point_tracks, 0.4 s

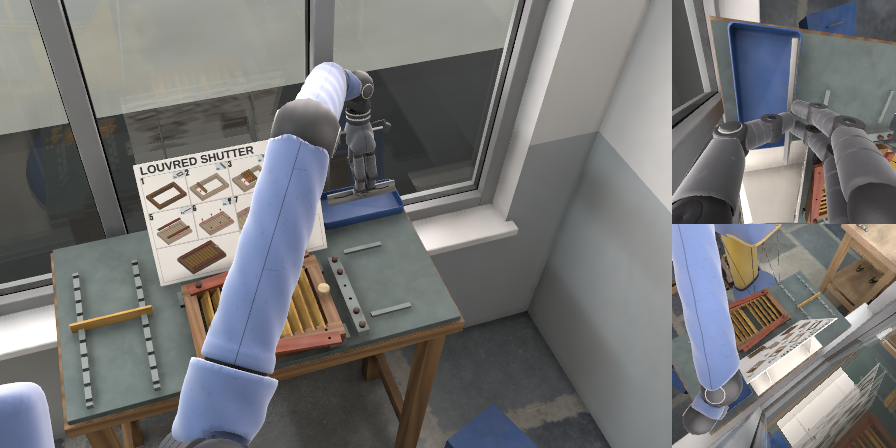R 61 -106 1802, 4 82 57, 30 53 -79, 0, tips 0 3 169, 15 18 180, -15 19 180. Base. Camera 1386, 3 -67 -74
0: (357.8, 140.1, 1.734)
1: (357.5, 179.8, 1.810)
2: (360.1, 183.6, 1.794)
3: (0.000, 0.003, 0.169)
4: (0.015, 0.018, 0.180)
5: (-0.015, 0.019, 0.180)
base: (0.000, 0.000, 0.000)

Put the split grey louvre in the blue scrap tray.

0: (354.1, 142.0, 1.765)
1: (354.1, 180.8, 1.842)
2: (356.7, 184.5, 1.826)
3: (0.000, 0.014, 0.161)
4: (0.015, 0.010, 0.177)
5: (-0.015, 0.011, 0.177)
